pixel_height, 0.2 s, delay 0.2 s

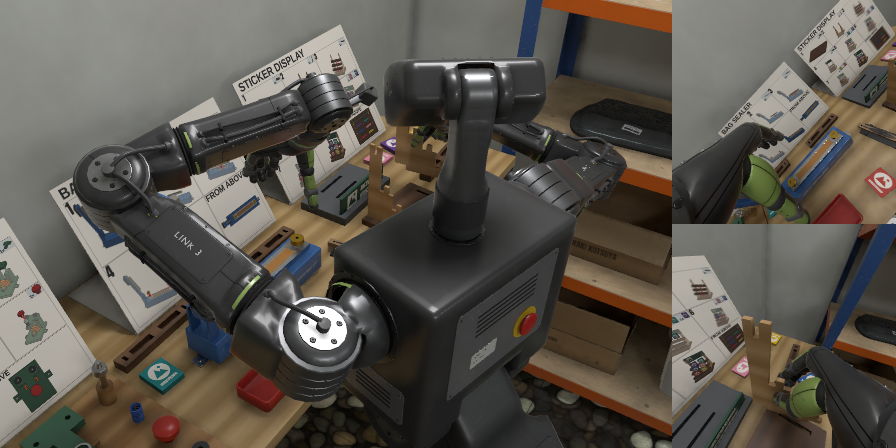R 183 794 1368, -41 88 25, 51 0 86, 1, tips 16 39 125, 24 54 126, 7 55 125, -10 42 56, -22 42 51. L -74 641 954, 0 100 0, 67 0 -74, 96, tips 15 12 123, 21 -106 124, 4 -106 125, -13 -107 122, -28 -104 102. Base. Camera 946, 0 60 80, 100 0 0

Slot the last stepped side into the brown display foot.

R427155116505525502499t504520492i497489495m499492496r500500501l501499501 L288186304500500500500 B500500500
